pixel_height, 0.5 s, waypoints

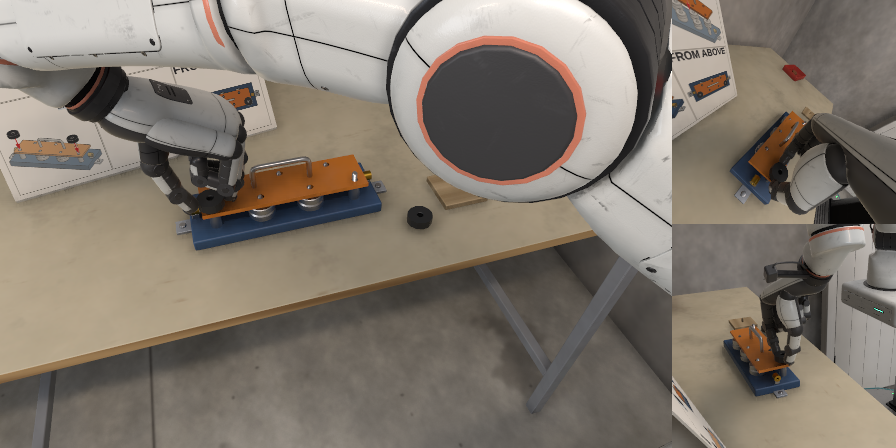R -167 433 472, 0 100 0, 90 0 44, 16, tips 22 41 176, 22 93 178, 9 64 89, -14 61 79, -31 59 72. Camera 507, 0 72 70, 100 0 0

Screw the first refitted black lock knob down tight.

R208194074500501500504t500497500i500502500m500500500r499500500l501500501
